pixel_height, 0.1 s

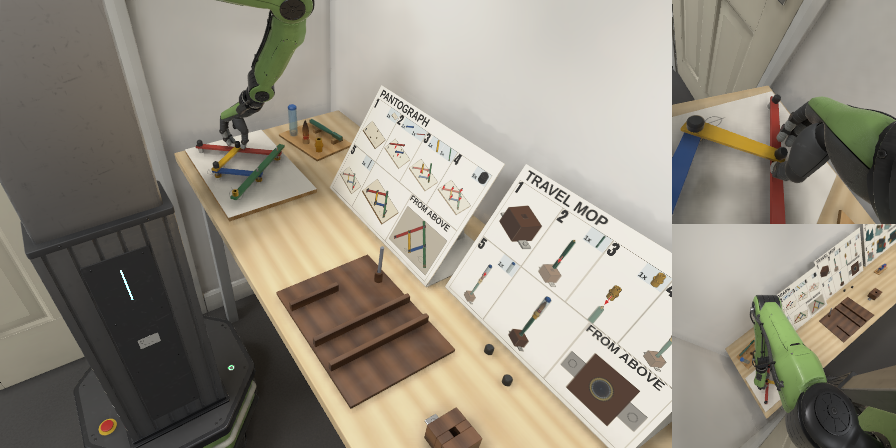R -288 697 1214, 0 100 0, -84 0 55, 32, tips 15 23 124, 24 70 125, 7 70 125, -10 40 66. Base. Camera 755, 0 64 77, 100 0 0

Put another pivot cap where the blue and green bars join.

R235137071500500500501t500500500i500499500m500501501r500500500 B500500500
